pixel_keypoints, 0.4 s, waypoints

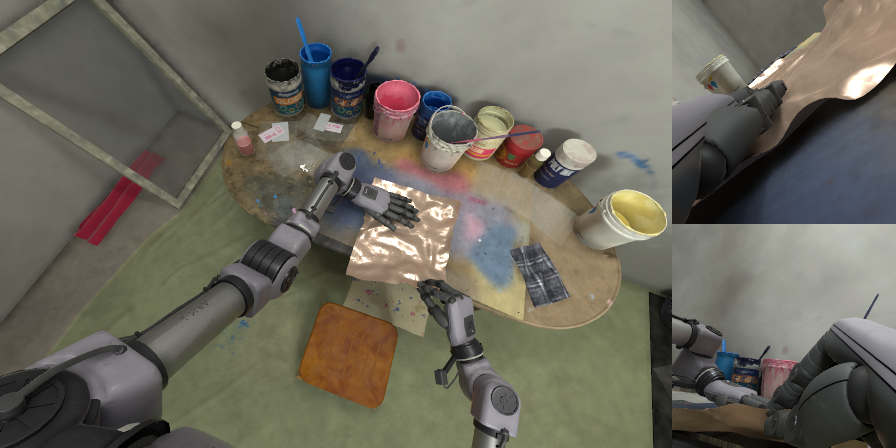R 207 150 641, -51 -47 72, 20 -88 -43, 0, tips 15 39 125, 21 50 126, 5 49 126, -12 43 56, -28 40 51. L 140 -8 822, 37 51 78, -86 -13 49, 29, tips 56 -104 74, 30 -143 97, 5 -153 101, -20 -144 97, -45 -123 84. Base. Camera 1197, 0 -42 -91

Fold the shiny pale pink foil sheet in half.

R648599419594566439597553446t502523490i499487495m500488493r500500500l500499501 L534463505538495501549497511t500500500i499505506m499506507r500501502l500499500 B500500500
